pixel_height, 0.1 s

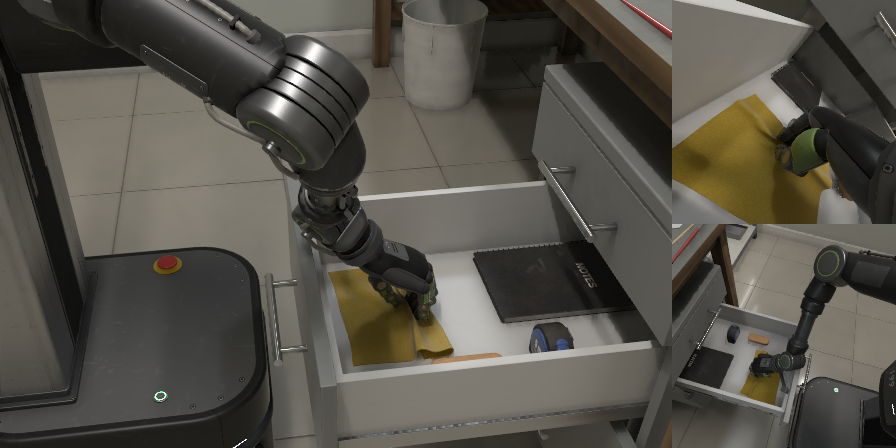R 88 737 823, 0 100 1, 99 0 16, 6, tips 18 45 108, 24 65 113, 6 70 113, -11 70 112, -28 71 99. Camera 752, 0 59 81, 100 1 0

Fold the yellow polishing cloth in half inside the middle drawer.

R397301015499501504513t498489506i501502501m500499502r500496500l500496500
